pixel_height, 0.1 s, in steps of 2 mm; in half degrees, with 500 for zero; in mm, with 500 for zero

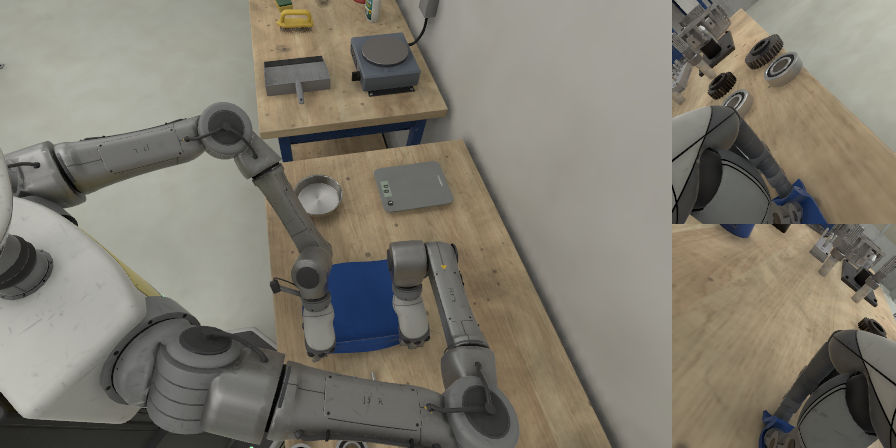R 183 891 215, 1 100 -3, 16 -3 -99, 0, tips 17 40 132, 18 59 132, 7 47 76, -11 43 68. L -49 892 185, 1 100 -3, -16 4 99, 0, tips 17 -42 131, 18 -62 133, 7 -48 68, -11 -46 60. Camera 1807, 0 86 51, 100 0 0

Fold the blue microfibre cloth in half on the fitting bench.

R410334456500500500500t499503500i500499501m500500498r500500498 L316346455500500500501t499504502i500499501m500500502r500500502
